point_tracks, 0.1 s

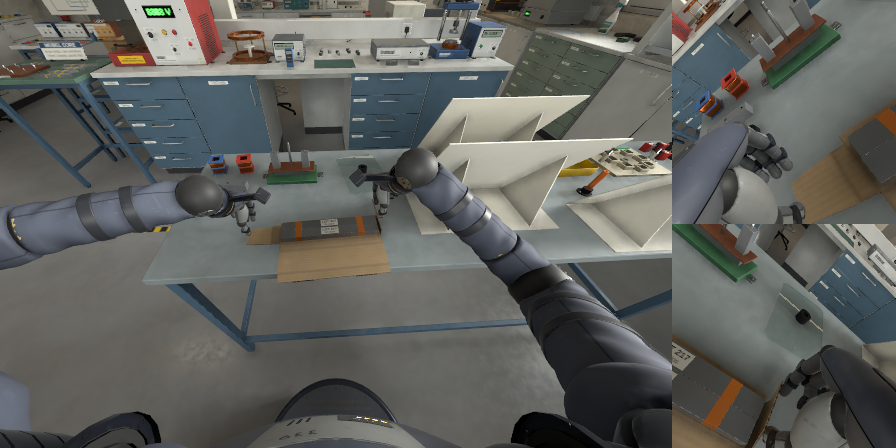R 117 -47 619, 0 66 75, -11 -75 66, 21, tips 15 22 124, 16 72 125, 6 44 72, -9 40 64, -21 39 58. L -238 0 618, 0 66 75, 11 74 -66, 34, tips 15 -22 125, 21 -71 126, 4 -71 126, -13 -72 122, -27 -74 110. Base. Head 0 49. Camera 518, 0 -66 -75
0: (384.9, 169.2, 0.529)
1: (379.4, 211.3, 0.605)
2: (375.9, 200.9, 0.632)
3: (0.015, 0.022, 0.124)
4: (0.016, 0.072, 0.125)
5: (0.006, 0.044, 0.072)
6: (-0.009, 0.040, 0.064)
7: (-0.021, 0.039, 0.058)
10: (233.4, 189.1, 0.528)
11: (246.7, 230.5, 0.601)
12: (249.5, 215.9, 0.636)
13: (0.015, -0.022, 0.125)
14: (0.021, -0.071, 0.126)
15: (0.004, -0.071, 0.126)
16: (-0.013, -0.072, 0.122)
17: (-0.027, -0.074, 0.110)
base: (0.000, 0.000, 0.000)
head: (0.000, 0.850)

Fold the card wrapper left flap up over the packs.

0: (384.8, 169.2, 0.529)
1: (379.3, 211.2, 0.606)
2: (375.8, 200.9, 0.632)
3: (0.015, 0.023, 0.124)
4: (0.016, 0.070, 0.125)
6: (-0.010, 0.040, 0.065)
15: (0.004, -0.071, 0.125)
